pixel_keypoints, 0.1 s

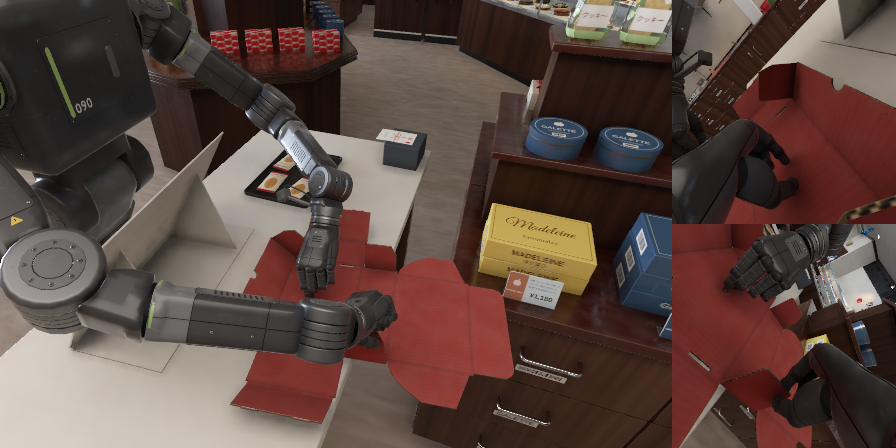R 69 197 724, 42 68 60, 20 -71 68, 0, tips 15 37 124, 18 50 125, 7 44 66, -9 40 58, -21 41 53. L -47 136 874, 6 85 52, 30 -51 81, 9, tips 15 -30 124, 15 -64 125, 6 -44 74, -10 -41 66, -21 -39 60. Base. Camera 1470, 1 -78 -62

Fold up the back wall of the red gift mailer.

R502601492530668493532653493t501512496i501489496m500500498r500500499l500501498 L472532516479592520473610510t502511502i500500500m500500500l500500500 B500500500
